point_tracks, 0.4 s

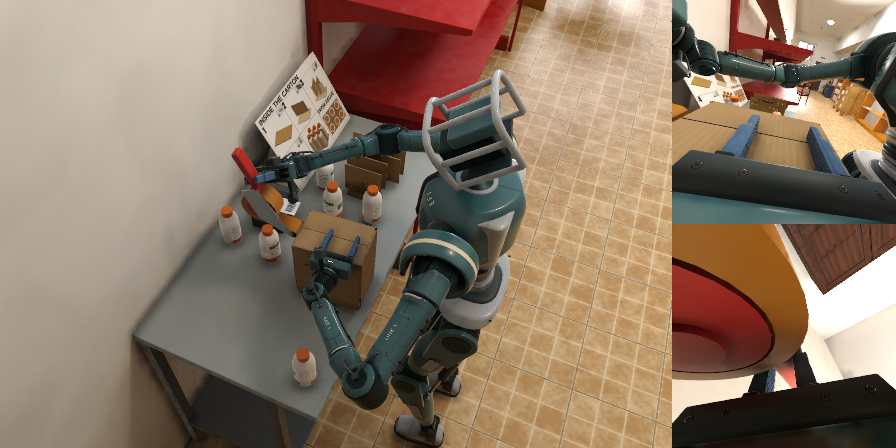R -220 -118 1615, -52 25 -82, 84 -3 -55, 22. L 22 37 1675, 35 -72 60, 94 26 -23, 66. Base. Camera 2432, -1 -63 -78
0: (279.3, 170.8, 1.713)
1: (246.4, 179.4, 1.627)
2: (258.6, 178.3, 1.604)
10: (327.4, 269.9, 1.604)
11: (357.5, 240.7, 1.665)
12: (328.3, 232.3, 1.685)
base: (0.000, 0.000, 0.000)

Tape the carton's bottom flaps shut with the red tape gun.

0: (283.3, 167.7, 1.694)
1: (254.4, 175.4, 1.599)
2: (260.5, 175.1, 1.589)
10: (327.4, 271.4, 1.608)
11: (357.3, 242.2, 1.670)
12: (328.1, 233.9, 1.689)
